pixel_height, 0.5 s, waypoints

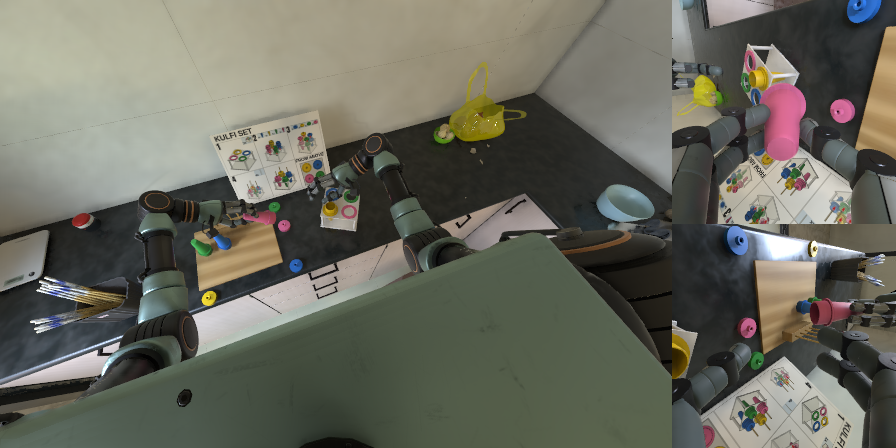R -54 598 425, -75 61 -27, -56 -79 -24, 54, tips 0 -36 145, 12 35 147, -12 35 147. L -268 611 360, 75 61 27, -57 79 -20, 21, tips 0 19 145, 12 -19 147, -12 -18 146. Base. Head -20 61. Camera 832, 0 88 48, 100 0 0

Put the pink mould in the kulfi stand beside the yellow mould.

R313199243486501534501t500499500i500501500m500501500 L260215235512500465485t500493498i500506498m500504499 B500500500
